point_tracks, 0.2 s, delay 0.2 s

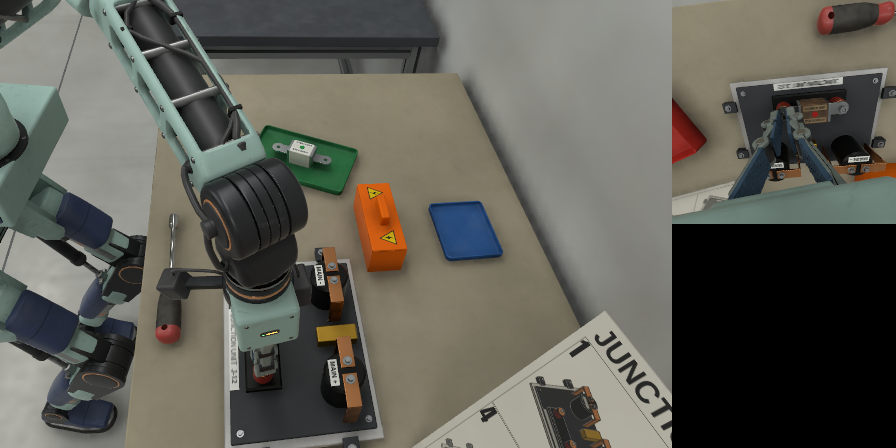R -90 163 631, -9 63 77, -30 -76 58, 9. Camera 674, 9 -63 -77
0: (259.0, 306.5, 0.539)
1: (264.4, 366.4, 0.623)
2: (259.2, 344.9, 0.640)

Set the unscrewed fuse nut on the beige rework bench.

0: (259.7, 306.6, 0.539)
1: (269.3, 359.0, 0.630)
2: (254.5, 352.2, 0.634)
